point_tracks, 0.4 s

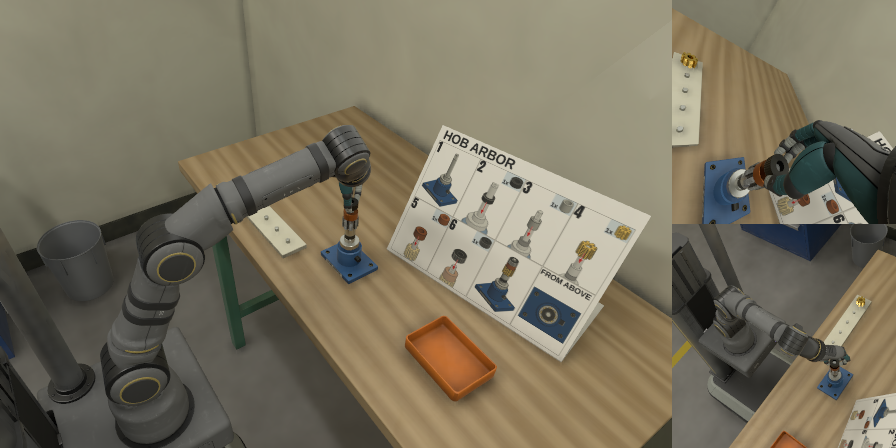R 30 -44 994, -1 76 65, 27 -62 73, 24, tips 12 20 105, 20 57 105, 5 57 105. Base. Camera 781, 1 -76 -65
0: (351.8, 150.0, 0.916)
1: (347.3, 207.8, 0.978)
2: (352.7, 194.8, 1.010)
3: (0.012, 0.020, 0.105)
4: (0.020, 0.057, 0.105)
5: (0.005, 0.057, 0.105)
base: (0.000, 0.000, 0.000)

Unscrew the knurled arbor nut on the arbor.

0: (351.8, 149.9, 0.916)
1: (347.3, 207.7, 0.978)
2: (352.8, 194.6, 1.011)
3: (0.012, 0.019, 0.105)
4: (0.020, 0.058, 0.105)
5: (0.005, 0.058, 0.105)
